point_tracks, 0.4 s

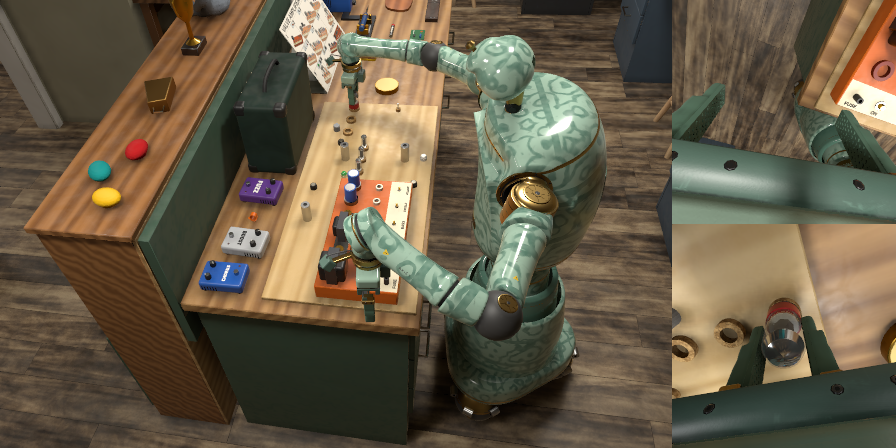R 64 -453 2081, 8 68 73, 29 -71 64, 35. L 75 153 1269, 8 68 73, 5 -73 68, 110. Base. Camera 2079, -8 -68 -73
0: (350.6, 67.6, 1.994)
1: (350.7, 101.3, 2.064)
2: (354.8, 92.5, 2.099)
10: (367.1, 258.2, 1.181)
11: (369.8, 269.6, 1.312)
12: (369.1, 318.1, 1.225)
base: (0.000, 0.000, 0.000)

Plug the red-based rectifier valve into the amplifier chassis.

0: (350.5, 60.3, 1.959)
1: (351.0, 93.9, 2.033)
2: (354.2, 86.9, 2.061)
10: (367.1, 258.3, 1.181)
11: (369.8, 269.6, 1.312)
12: (369.1, 318.1, 1.225)
